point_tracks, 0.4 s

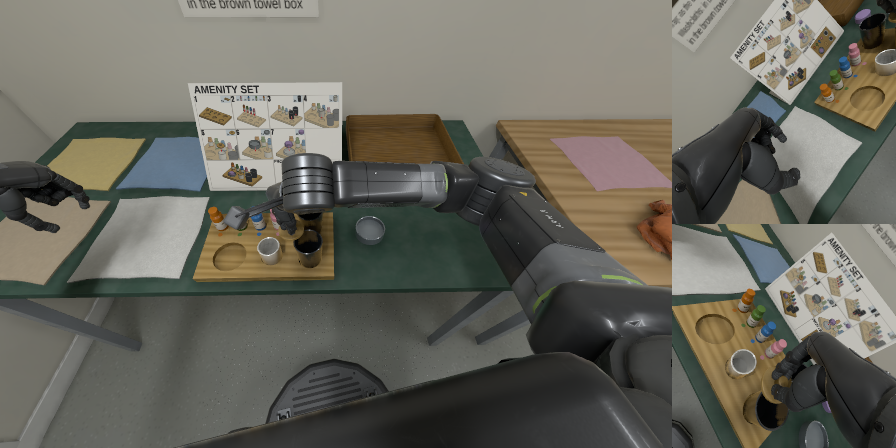R -105 0 549, 0 60 80, -51 -68 52, 7, tips 15 29 124, 24 48 125, 6 55 125, -10 43 56, -22 42 51. L -497 -18 471, -1 60 80, -38 74 -55, 27, tips 15 -18 124, 16 -76 125, 6 -43 74, -10 -40 66, -21 -39 60. Base. Head -12 52. Camera 592, 1 -60 -80
0: (276.3, 182.3, 0.453)
1: (289.0, 227.5, 0.542)
2: (283.8, 218.9, 0.556)
3: (0.015, 0.029, 0.124)
4: (0.024, 0.048, 0.125)
5: (0.006, 0.055, 0.125)
6: (-0.010, 0.043, 0.056)
7: (-0.022, 0.042, 0.051)
10: (-2.4, 162.1, 0.375)
11: (53.4, 222.7, 0.458)
12: (77.9, 204.5, 0.484)
13: (0.015, -0.018, 0.124)
14: (0.016, -0.076, 0.125)
15: (0.006, -0.043, 0.074)
16: (-0.010, -0.040, 0.066)
17: (-0.021, -0.039, 0.060)
base: (0.000, 0.000, 0.000)
head: (-0.209, 0.909)

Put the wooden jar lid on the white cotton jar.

0: (243.4, 187.1, 0.461)
1: (261.0, 229.3, 0.552)
2: (257.2, 223.1, 0.562)
3: (0.015, 0.041, 0.120)
4: (0.022, 0.044, 0.123)
5: (0.006, 0.047, 0.121)
6: (-0.010, 0.043, 0.055)
7: (-0.021, 0.042, 0.051)
10: (-2.7, 162.3, 0.375)
11: (53.3, 222.8, 0.458)
12: (77.8, 204.6, 0.484)
